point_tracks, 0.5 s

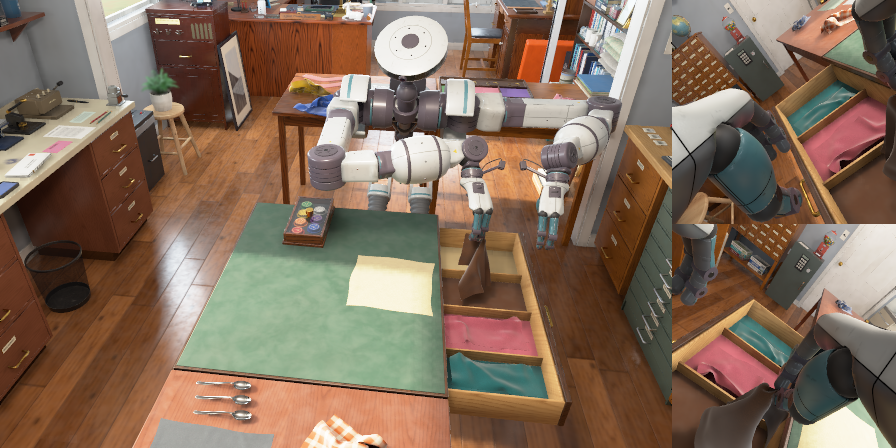R 427 31 1600, -2 90 43, -3 43 -90, 0, tips 21 52 152, 28 70 154, 7 66 153. L 617 43 1577, -2 91 42, 24 -41 88, 50, tips 21 -23 153, 30 -93 155, 6 -93 155. Base. Camera 1849, 0 -84 -55
0: (481.3, 196.7, 1.549)
1: (475.0, 231.7, 1.609)
2: (476.4, 234.7, 1.591)
3: (0.021, 0.052, 0.152)
4: (0.028, 0.070, 0.154)
5: (0.007, 0.066, 0.153)
10: (548.7, 200.3, 1.527)
11: (539.8, 232.5, 1.608)
12: (542.2, 242.5, 1.547)
13: (0.021, -0.023, 0.153)
14: (0.030, -0.093, 0.155)
15: (0.006, -0.093, 0.155)
base: (0.000, 0.000, 0.000)

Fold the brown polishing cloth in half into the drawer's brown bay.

0: (483.7, 180.5, 1.489)
1: (477.1, 217.2, 1.551)
2: (478.5, 220.1, 1.533)
3: (0.026, 0.084, 0.136)
4: (0.029, 0.046, 0.143)
5: (0.007, 0.057, 0.148)
10: (558.7, 190.7, 1.469)
11: (549.1, 224.2, 1.551)
12: (551.9, 234.5, 1.491)
